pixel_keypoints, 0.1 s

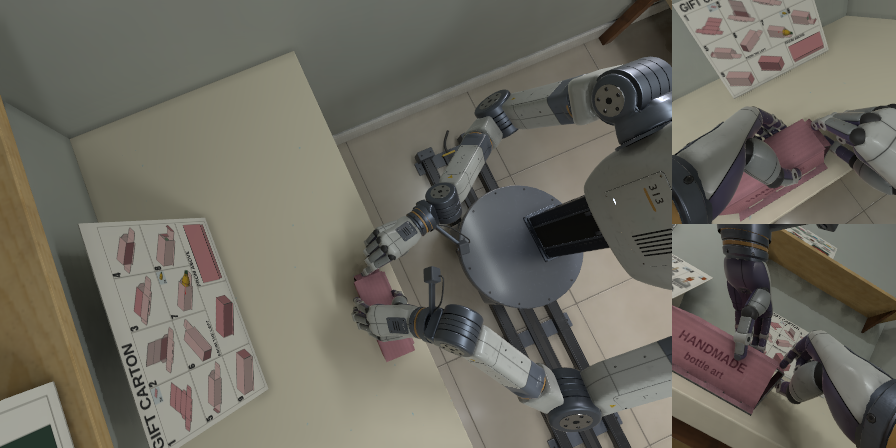R 73 102 927, -64 62 46, -48 14 -86, 7, tips 12 32 123, 15 63 124, 7 44 67, -10 41 59, -21 40 53. L 90 162 912, -9 -18 98, 97 -25 5, 64, tips 15 -9 125, 21 -91 128, 4 -85 125, -12 -85 122, -28 -86 109. Camera 989, 0 -16 -99

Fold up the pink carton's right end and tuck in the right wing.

R571517494535567489531570495t503500500i499500500m500500502r499500502l500500502 L552643501555603501525616502t500486499m501513498r500500500
